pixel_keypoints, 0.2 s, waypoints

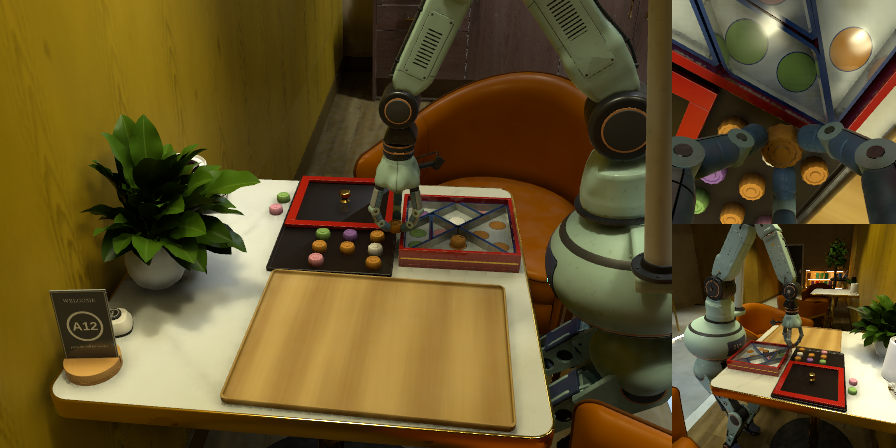R 122 -4 1420, 2 86 51, -12 51 -85, 25, tips 0 -22 147, 17 9 147, -18 11 146. Base. Camera 1538, -2 -86 -50

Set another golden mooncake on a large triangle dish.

R583422491581496487581508495t500505498i494496497m505497498 B500500500
